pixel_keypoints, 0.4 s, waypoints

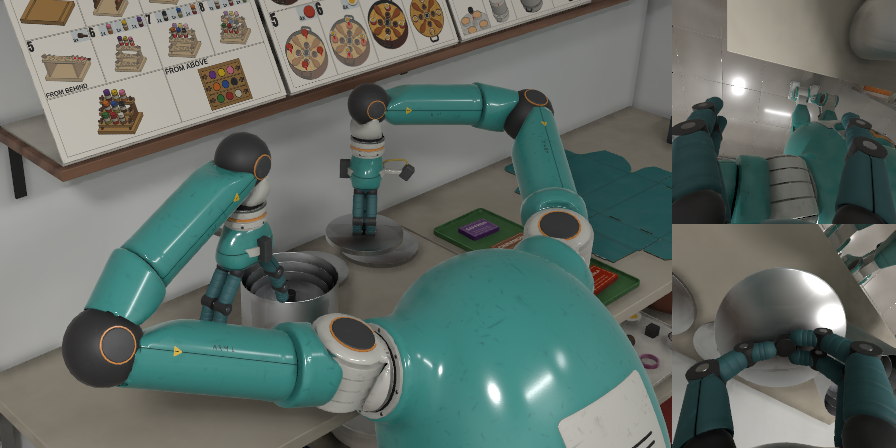R 50 12 1926, -2 92 40, -4 40 -92, 12, tips 0 -16 129, 12 14 131, -12 12 131. L -122 125 1489, -2 88 47, 61 -37 70, 126, tips 0 75 145, 12 -74 147, -12 -74 147. Base. Camera 1110, 1 -88 -47

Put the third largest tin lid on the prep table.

R508464536507549532506557538t500516490i500484491m500487491 L409521500445602500374669500 B500500500
